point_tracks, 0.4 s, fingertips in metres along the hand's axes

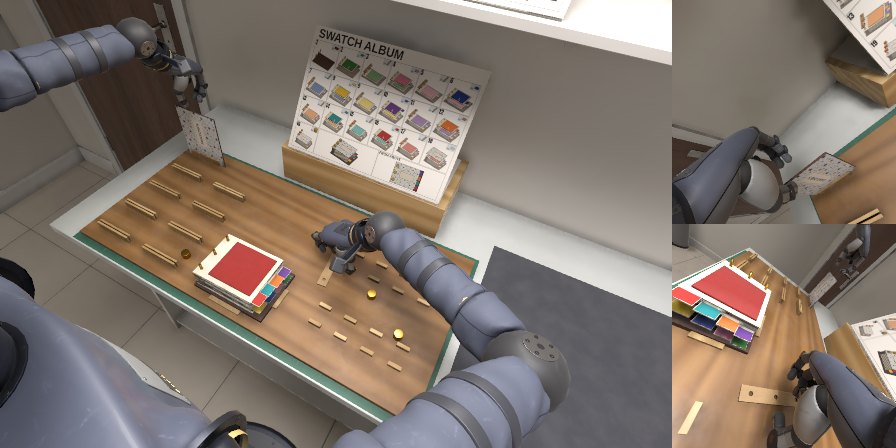R -7 84 863, -5 63 78, -71 -57 41, 30, tips 16 16 107, 16 78 107, 6 44 74, -10 41 66, -21 39 59. L -368 -316 961, -19 58 80, -48 65 -59, 26, tips 14 -27 124, 23 -67 125, 6 -67 126, -10 -40 66, -21 -39 60. Base. Camera 748, 3 -65 -76
0: (334.8, 227.0, 0.770)
1: (339.9, 266.4, 0.853)
2: (324.3, 252.9, 0.874)
3 thumb: (0.016, 0.016, 0.107)
4 index: (0.016, 0.078, 0.107)
5 middle: (0.006, 0.044, 0.074)
6 ring: (-0.010, 0.041, 0.066)
7 little: (-0.021, 0.039, 0.059)
10: (184.2, 55.1, 0.865)
11: (184.0, 103.2, 0.947)
12: (196.7, 94.9, 0.974)
13 thumb: (0.014, -0.027, 0.124)
14 index: (0.023, -0.067, 0.125)
15 middle: (0.006, -0.067, 0.126)
16 ring: (-0.010, -0.040, 0.066)
17 little: (-0.021, -0.039, 0.060)
base: (0.000, 0.000, 0.000)

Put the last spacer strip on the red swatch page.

0: (331.3, 228.9, 0.774)
1: (339.7, 266.2, 0.859)
2: (319.9, 258.1, 0.872)
3 thumb: (0.015, 0.016, 0.107)
4 index: (0.015, 0.078, 0.107)
10: (184.3, 55.1, 0.865)
11: (184.1, 103.2, 0.947)
12: (196.7, 94.9, 0.974)
13 thumb: (0.015, -0.027, 0.124)
